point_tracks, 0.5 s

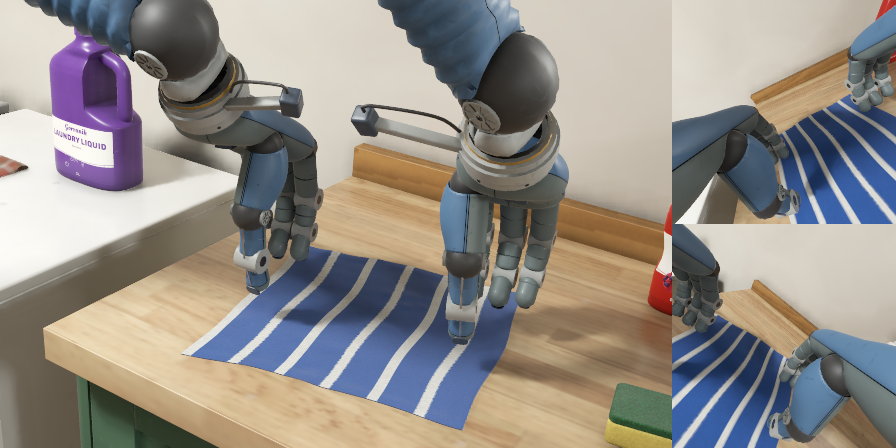R 149 83 970, -6 91 41, 37 -36 86, 67, tips 27 28 198, 37 121 200, 7 121 200, -22 122 194. L -70 36 1041, 0 92 38, -37 35 -86, 67, tips 27 -28 198, 37 -121 200, 7 -121 200, -22 -122 194. Camera 1428, 6 -91 -41
0: (487.5, 196.9, 0.921)
1: (462.7, 317.6, 0.932)
2: (481.9, 283.0, 1.007)
3: (0.027, 0.028, 0.198)
4: (0.037, 0.121, 0.200)
5: (0.007, 0.121, 0.200)
6: (-0.022, 0.122, 0.194)
10: (271.6, 155.5, 0.995)
11: (257.8, 269.1, 1.004)
12: (290.1, 240.2, 1.079)
13: (0.027, -0.028, 0.198)
14: (0.037, -0.121, 0.200)
15: (0.007, -0.121, 0.200)
16: (-0.022, -0.122, 0.194)

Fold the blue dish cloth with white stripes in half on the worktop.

0: (485.4, 221.2, 0.931)
1: (462.7, 337.4, 0.948)
2: (478.8, 306.9, 1.011)
3: (0.027, 0.035, 0.198)
4: (0.037, 0.115, 0.199)
5: (0.007, 0.117, 0.199)
6: (-0.022, 0.119, 0.194)
10: (272.1, 179.0, 1.006)
11: (259.9, 289.3, 1.019)
12: (288.1, 262.3, 1.085)
13: (0.026, -0.033, 0.198)
14: (0.037, -0.116, 0.200)
15: (0.007, -0.117, 0.200)
16: (-0.022, -0.118, 0.194)
